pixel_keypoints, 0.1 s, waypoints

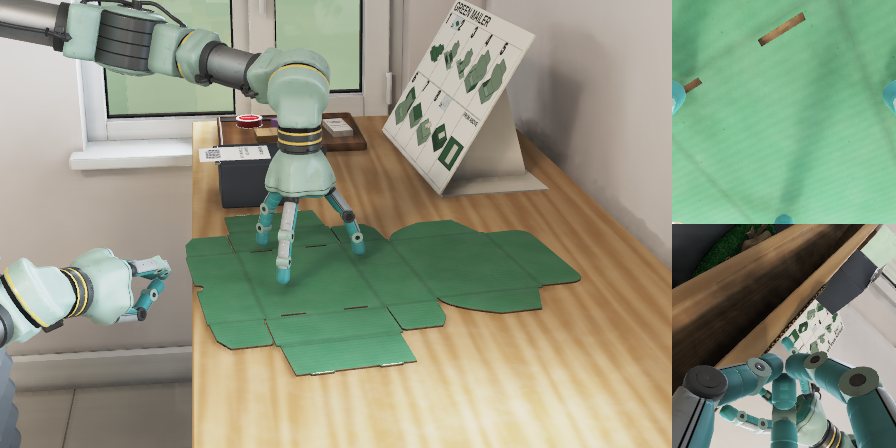R -239 71 1424, 48 -6 87, -5 -100 -5, 3, tips 0 -10 147, 8 5 147, -8 5 147. L -48 39 1501, 0 94 35, 97 -9 24, 142, tips 0 82 147, 71 -41 146, -72 -41 147. Base. Camera 1355, 0 -94 -34

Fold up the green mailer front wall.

R247665501313645499311623498t500500501i500500500m500500501 L463423496t500501500i501499500m500500499 B500500499
